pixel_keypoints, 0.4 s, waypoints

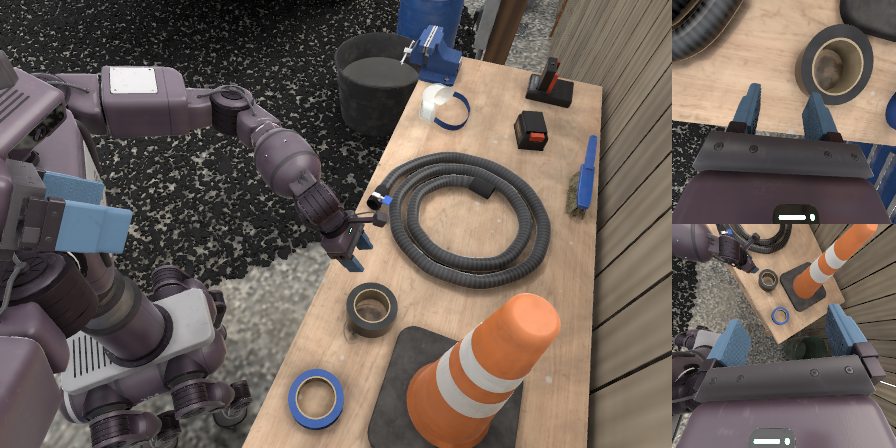R -224 -10 383, 71 14 69, 64 30 -71, 94. L 53 73 922, 50 65 56, -36 75 -55, 53. Camera 892, 0 -59 -81

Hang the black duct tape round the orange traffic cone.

R111444500 L498498496
